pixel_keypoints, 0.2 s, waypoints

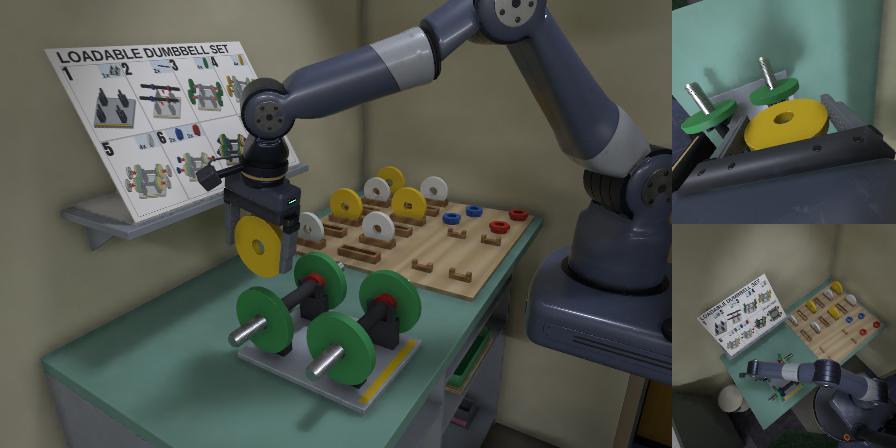R -121 40 734, -13 87 47, -81 -37 45, 101. Base. Camera 517, -3 -93 -37

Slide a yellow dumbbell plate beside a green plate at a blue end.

R405450455431582460377536457 B500500500
